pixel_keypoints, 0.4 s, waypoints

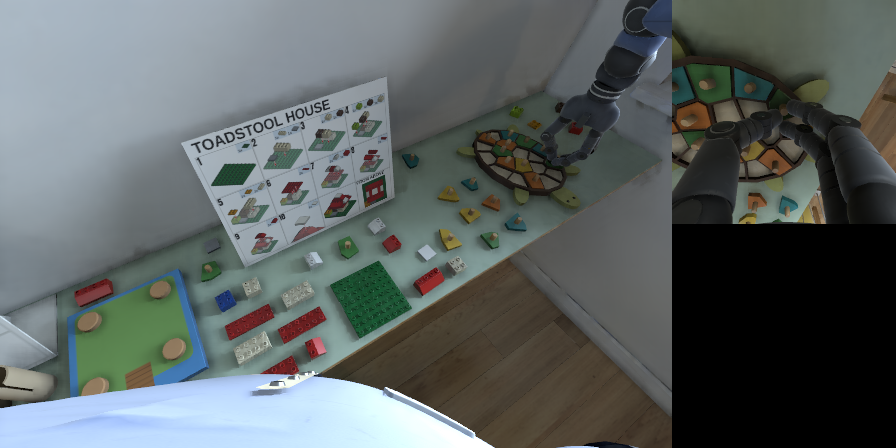R 614 -187 813, 7 58 81, 70 56 -45, 0, tips 0 -13 176, 15 12 178, -15 4 176. Base. Camera 611, -1 -58 -82

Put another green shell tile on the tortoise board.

R746343503t500506498i500490496m500500500 B500500500
